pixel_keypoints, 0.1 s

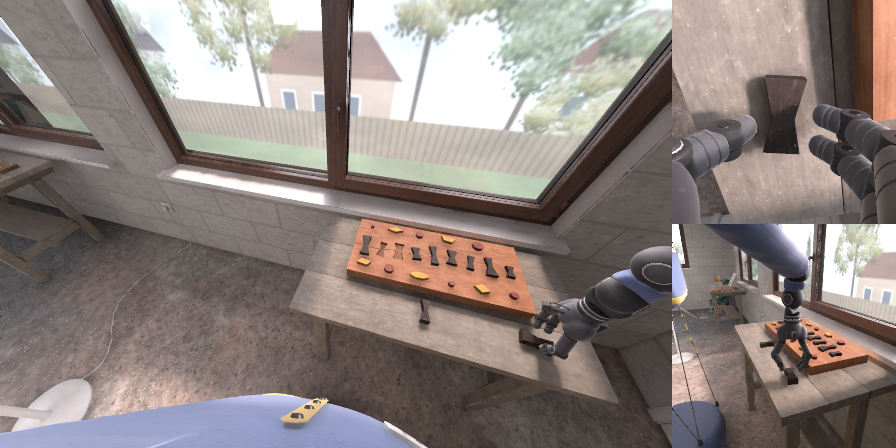R 643 347 688, 1 71 70, 50 -61 61, 48, tips 0 -36 177, 15 35 178, -15 35 178. Base. Camera 794, -1 -71 -71

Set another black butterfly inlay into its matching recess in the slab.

R734643502706680507706654498t500501500i500499500m500499500 B500500500
